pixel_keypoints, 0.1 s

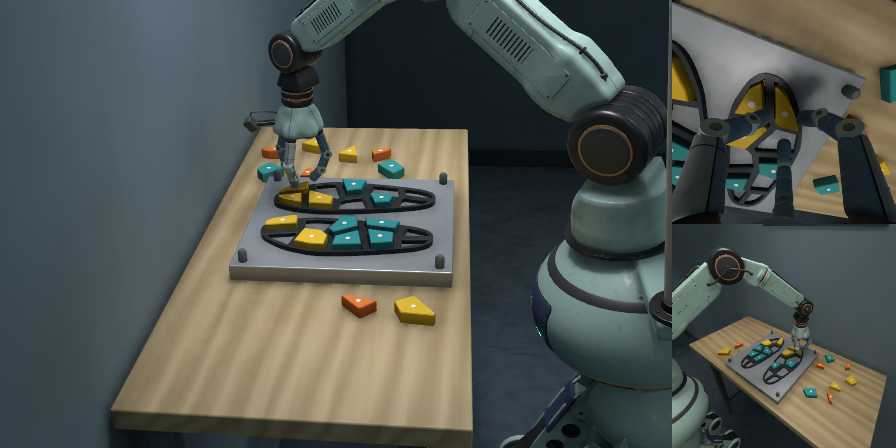R -70 -95 1686, 1 88 47, 32 -45 83, 37, tips 0 -27 147, 23 13 146, -22 13 146. Base. Camera 784, -4 -88 -47

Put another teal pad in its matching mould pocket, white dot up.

R460328496456425494468405497t500500500i500500500m500500500 B500500500
